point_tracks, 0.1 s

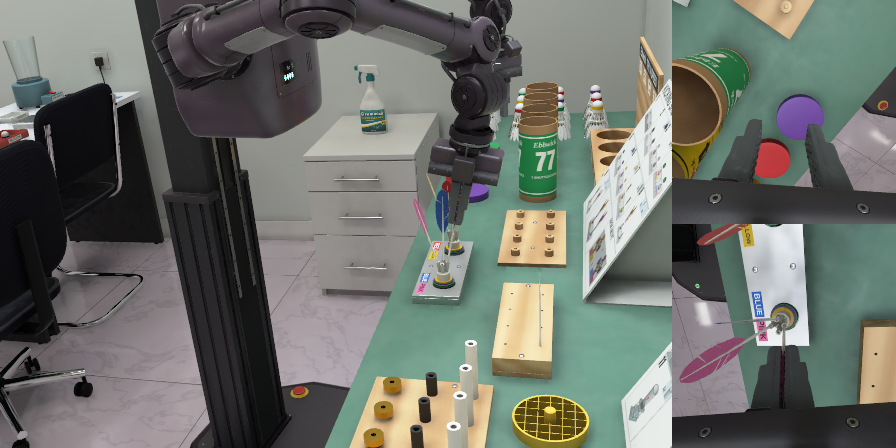R 199 -14 1210, -9 89 44, 95 21 -22, 1. L 332 -235 1540, 11 92 38, -97 18 -15, 36. Camera 618, -11 -92 -38
0: (467.8, 146.7, 1.158)
1: (448.8, 213.5, 1.213)
2: (461.6, 216.2, 1.208)
10: (491.0, 54.1, 1.494)
11: (480.1, 113.6, 1.535)
12: (505.0, 109.4, 1.544)

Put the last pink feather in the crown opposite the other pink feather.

0: (467.1, 149.6, 1.159)
1: (448.4, 216.3, 1.214)
2: (460.6, 218.8, 1.210)
10: (490.9, 54.1, 1.494)
11: (480.0, 113.6, 1.535)
12: (505.0, 109.4, 1.544)
